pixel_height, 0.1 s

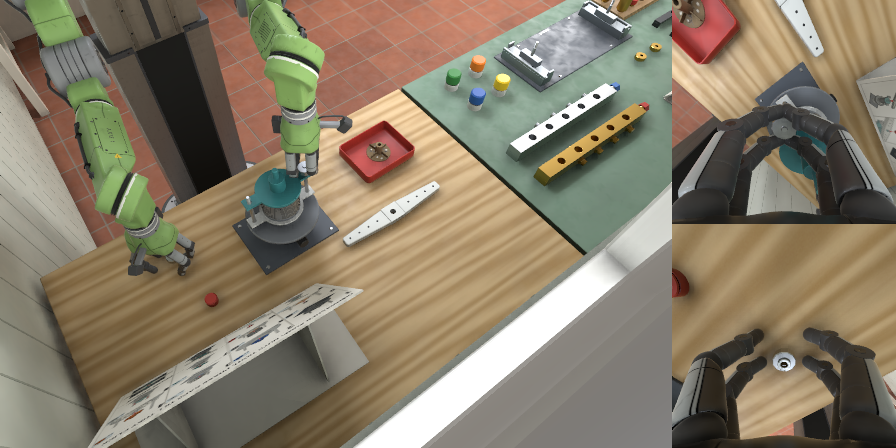R -357 886 445, 0 100 0, -100 0 8, 43, tips 19 -29 147, 18 29 146, -18 30 146, -18 -29 146. L -65 728 574, 0 100 0, -5 0 -100, 0, tips 20 3 145, 18 -6 145, -18 -4 145, -18 6 145. Base. Camera 901, 0 85 52, 100 0 0

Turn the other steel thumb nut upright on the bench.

R168261015t500499500i500501500m500500500r500500500 L304166174500559500500t499491495i500515493m500514493r500485493 B500500500
